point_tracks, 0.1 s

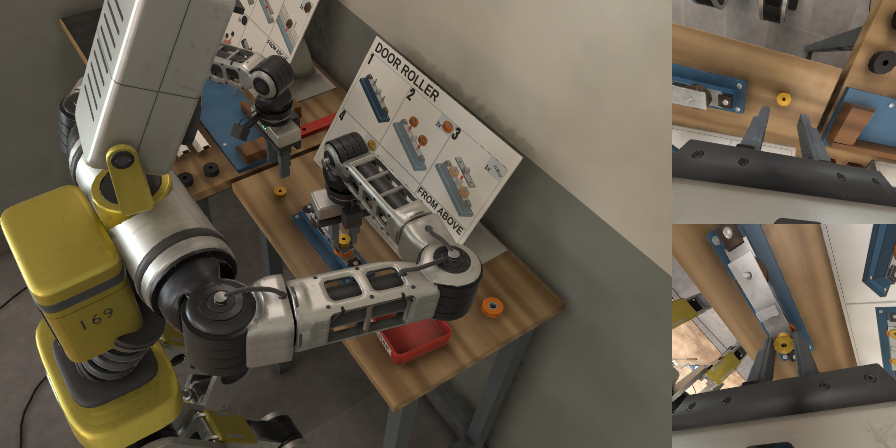R 14 27 1194, -1 67 74, 94 -23 23, 24. L -115 -119 1293, -1 67 74, -54 -63 56, 38. Base. Camera 970, 1 -67 -74
0: (344.4, 192.2, 1.104)
1: (331.4, 240.8, 1.188)
2: (354.1, 235.0, 1.199)
10: (274.0, 115.9, 1.204)
11: (270.5, 155.2, 1.309)
12: (284.7, 172.1, 1.276)
base: (0.000, 0.000, 0.000)

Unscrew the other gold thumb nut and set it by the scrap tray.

0: (344.5, 191.3, 1.103)
1: (335.4, 243.1, 1.182)
2: (350.0, 231.4, 1.202)
10: (273.9, 116.0, 1.204)
11: (270.4, 155.3, 1.309)
12: (284.6, 172.2, 1.276)
